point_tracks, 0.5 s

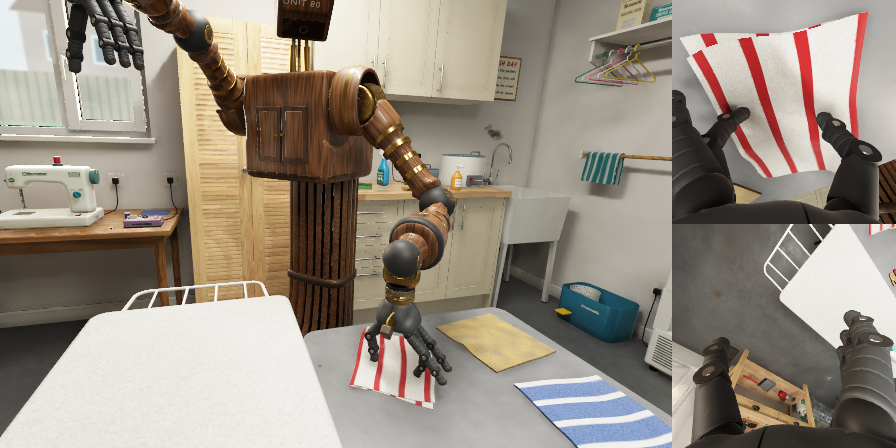R -401 -276 580, -3 97 24, 88 14 -45, 126, tips 0 -75 145, 23 74 147, 0 74 147, -23 74 147. L 127 296 736, -2 97 23, -87 -13 48, 78, tips 0 48 145, 23 -102 129, 0 -48 147, -23 -103 129. Camera 1220, 3 -97 -24
0: (86.8, -22.0, 0.550)
1: (74.0, 62.4, 0.613)
2: (123.2, 55.8, 0.546)
3: (0.000, -0.075, 0.145)
4: (0.023, 0.074, 0.147)
5: (0.000, 0.074, 0.147)
6: (-0.023, 0.074, 0.147)
10: (397.8, 309.8, 0.708)
11: (373.4, 353.7, 0.760)
12: (417.0, 368.6, 0.712)
13: (0.000, 0.048, 0.145)
14: (0.023, -0.102, 0.129)
15: (0.000, -0.048, 0.147)
16: (-0.023, -0.103, 0.129)

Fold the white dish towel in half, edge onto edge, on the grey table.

0: (86.6, -22.0, 0.549)
1: (73.8, 62.5, 0.612)
2: (123.0, 56.0, 0.545)
10: (397.3, 313.3, 0.700)
11: (376.6, 354.2, 0.764)
12: (412.8, 377.2, 0.691)
13: (0.000, 0.049, 0.146)
14: (0.023, -0.103, 0.129)
16: (-0.023, -0.102, 0.129)
